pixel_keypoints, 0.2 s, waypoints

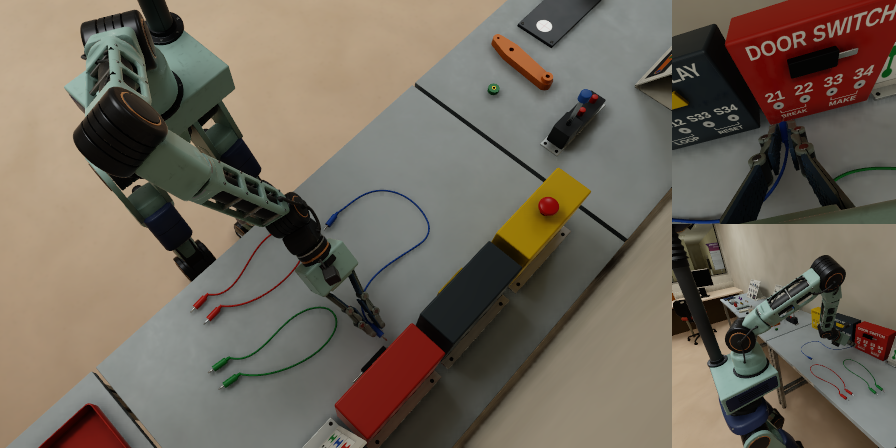R 69 195 1120, 57 75 33, -70 65 -28, 12. Base. Camera 1174, -3 -41 -91

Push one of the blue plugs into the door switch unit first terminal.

R499582500537642498530652501 B500500500
